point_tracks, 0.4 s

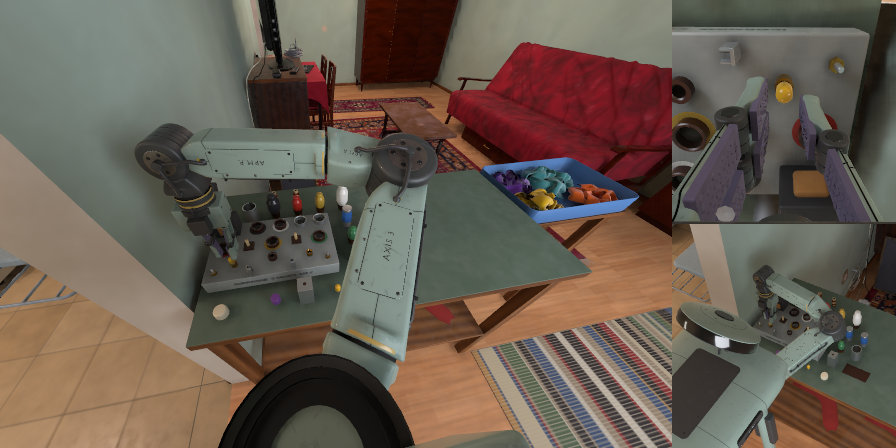R -261 59 528, 0 70 71, -98 13 -13, 22. Base. Camera 530, 0 -70 -71
0: (203.2, 210.4, 0.443)
1: (233.7, 246.8, 0.531)
2: (215.0, 249.4, 0.526)
base: (0.000, 0.000, 0.000)

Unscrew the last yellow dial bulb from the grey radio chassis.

0: (207.6, 219.1, 0.460)
1: (236.4, 252.9, 0.548)
2: (218.4, 255.5, 0.543)
